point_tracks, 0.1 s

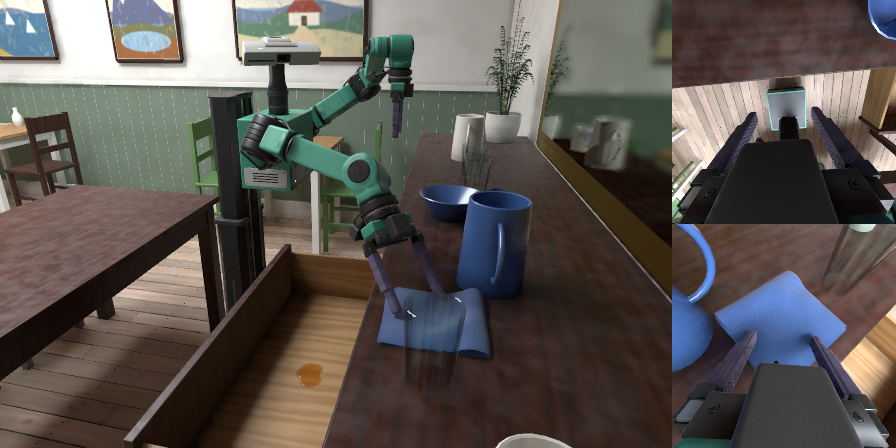R 131 119 722, 35 90 -26, -85 20 -49, 80. L 179 -274 1311, 0 93 37, -23 36 -90, 80. Camera 1401, 0 -93 -37
0: (387.5, 229.6, 0.753)
1: (438.5, 288.2, 0.746)
2: (391.5, 305.2, 0.697)
10: (397.9, 87.6, 1.266)
11: (393.9, 133.0, 1.266)
12: (397.6, 127.1, 1.356)

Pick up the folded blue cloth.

0: (386.8, 233.3, 0.755)
1: (437.9, 291.6, 0.748)
2: (391.0, 308.9, 0.699)
10: (397.8, 87.5, 1.266)
11: (393.9, 133.0, 1.266)
12: (397.5, 127.1, 1.356)
